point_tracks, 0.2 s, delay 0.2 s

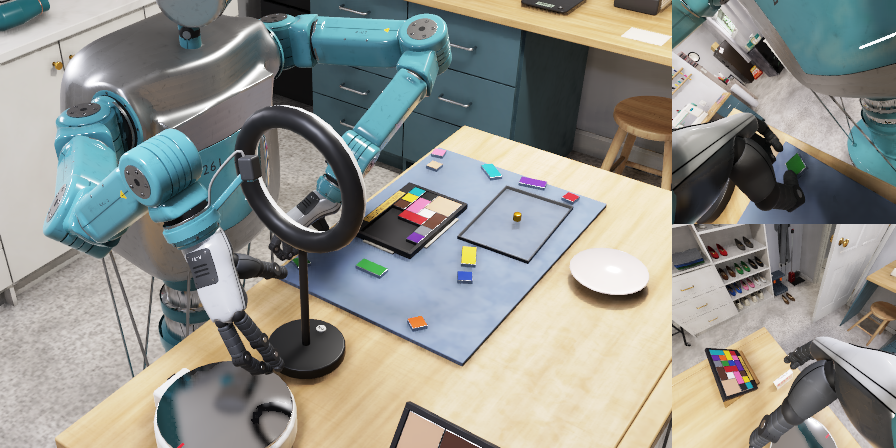R -71 109 1045, 57 43 70, -5 87 -49, 96, tips 15 -12 123, 21 106 124, 4 106 125. L -64 61 1641, 1 82 57, 88 -28 39, 20, tips 17 -23 107, 17 -72 108, 6 -43 75. Base. Camera 1010, -1 -82 -57
0: (205.4, 276.5, 0.960)
1: (278.1, 271.4, 1.073)
2: (270.3, 362.5, 1.016)
3: (0.015, -0.012, 0.123)
4: (0.021, 0.106, 0.124)
5: (0.004, 0.106, 0.125)
10: (298.4, 201.5, 1.573)
11: (310.0, 252.8, 1.649)
12: (290.7, 259.1, 1.634)
13: (0.017, -0.023, 0.107)
14: (0.017, -0.072, 0.108)
15: (0.006, -0.043, 0.075)
base: (0.000, 0.000, 0.000)

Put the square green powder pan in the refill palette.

0: (205.2, 276.2, 0.960)
1: (277.9, 271.1, 1.073)
2: (270.1, 362.2, 1.016)
10: (298.6, 207.2, 1.582)
11: (310.0, 258.1, 1.657)
12: (291.0, 264.4, 1.642)
15: (0.006, -0.043, 0.074)
